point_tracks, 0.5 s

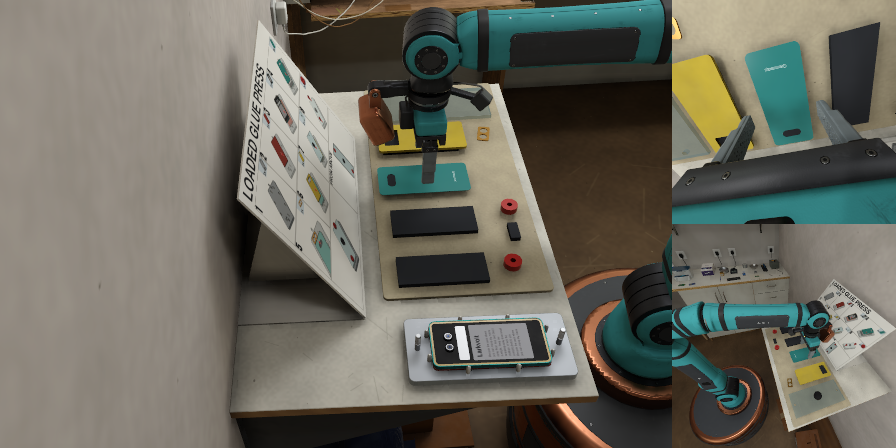R 153 -113 1159, 5 69 72, 3 72 -69, 82. Camera 832, -5 -69 -73
0: (427.2, 100.2, 1.073)
1: (420.3, 138.4, 1.195)
2: (427.3, 177.6, 1.124)

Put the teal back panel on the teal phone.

0: (426.2, 117.0, 1.096)
1: (419.7, 153.4, 1.217)
2: (426.3, 191.3, 1.149)
